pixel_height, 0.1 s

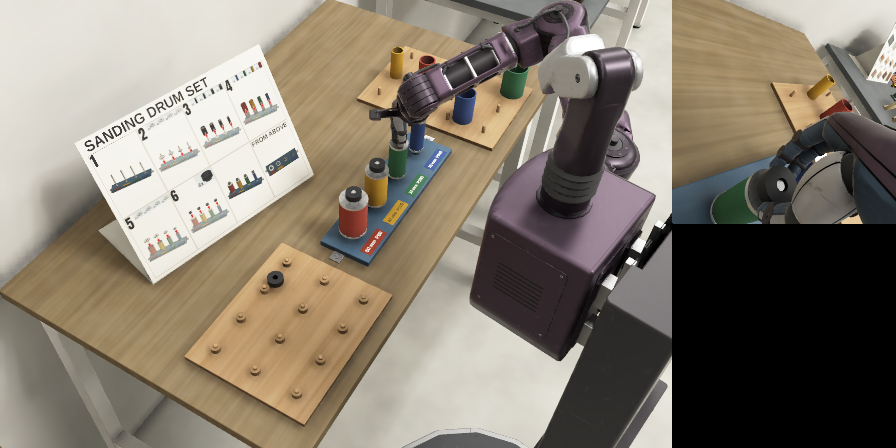R 124 987 1121, -1 100 -2, -6 2 100, 25, tips 12 21 104, 20 58 106, 5 58 105, -8 36 47, -18 35 43. Base. Camera 1107, 0 74 67, 100 0 0

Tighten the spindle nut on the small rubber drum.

R398135121502529499485t505518495i498487497m500491497r500500500l500500500 B500500500
